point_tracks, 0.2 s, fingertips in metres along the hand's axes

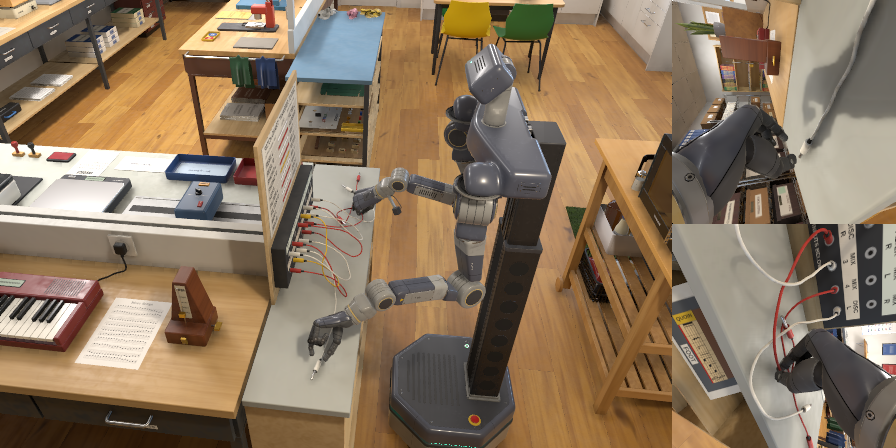R 95 -43 2032, -11 39 91, -97 16 -19, 0, tips 15 40 124, 17 52 126, 6 43 67, -10 40 59, -21 40 54. L -47 360 1459, -31 95 -8, 94 29 -20, 13, tips 15 -27 124, 15 -66 125, 7 -44 75, -10 -40 66, -22 -39 59. Base. Camera 1222, -1 -79 -61
0: (364.6, 198.1, 1.923)
1: (362.0, 211.4, 2.034)
2: (357.0, 212.2, 2.030)
3 thumb: (0.015, 0.040, 0.124)
4 index: (0.017, 0.052, 0.126)
5 middle: (0.006, 0.043, 0.067)
6 ring: (-0.010, 0.040, 0.059)
7 little: (-0.021, 0.040, 0.054)
10: (331.6, 311.2, 1.469)
11: (323.8, 354.8, 1.456)
12: (312.7, 350.8, 1.462)
13 thumb: (0.015, -0.027, 0.124)
14 index: (0.015, -0.066, 0.125)
15 middle: (0.007, -0.044, 0.075)
16 ring: (-0.010, -0.040, 0.066)
17 little: (-0.022, -0.039, 0.059)
base: (0.000, 0.000, 0.000)

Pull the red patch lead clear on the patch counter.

0: (364.3, 196.6, 1.921)
1: (361.6, 209.9, 2.032)
2: (356.5, 210.7, 2.028)
3 thumb: (0.017, 0.060, 0.116)
4 index: (0.020, 0.032, 0.117)
5 middle: (0.006, 0.043, 0.064)
6 ring: (-0.010, 0.041, 0.057)
7 little: (-0.021, 0.041, 0.052)
10: (331.6, 311.1, 1.469)
11: (323.7, 354.8, 1.456)
12: (312.7, 350.8, 1.462)
13 thumb: (0.016, -0.027, 0.124)
15 middle: (0.006, -0.043, 0.074)
16 ring: (-0.010, -0.040, 0.065)
17 little: (-0.021, -0.039, 0.059)
